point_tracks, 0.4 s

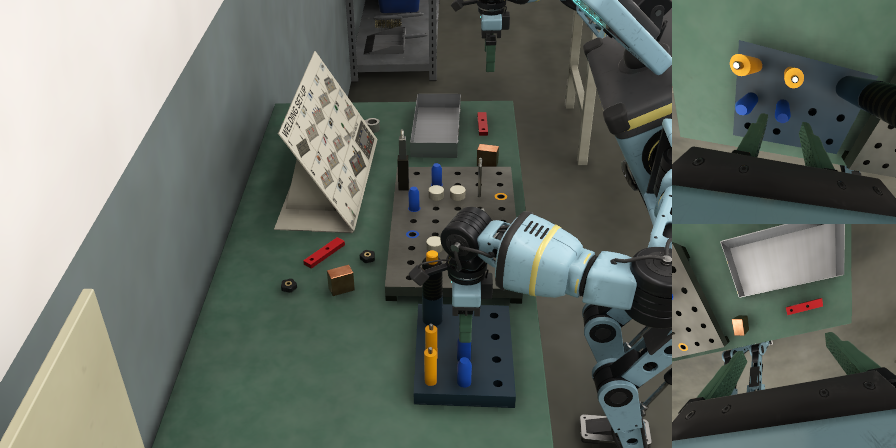R 389 -424 2115, 7 81 58, 12 -59 80, 110. L 234 183 1512, 8 80 59, 12 -59 80, 45. Base. Camera 1165, -7 -81 -59
0: (490.3, 10.2, 2.045)
1: (489.4, 66.9, 2.063)
2: (487.8, 44.9, 2.167)
10: (465.4, 273.4, 1.441)
11: (464.1, 312.1, 1.537)
12: (464.4, 337.0, 1.486)
base: (0.000, 0.000, 0.000)

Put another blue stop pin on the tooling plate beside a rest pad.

10: (464.8, 278.3, 1.447)
11: (463.5, 316.8, 1.544)
12: (463.8, 341.6, 1.492)
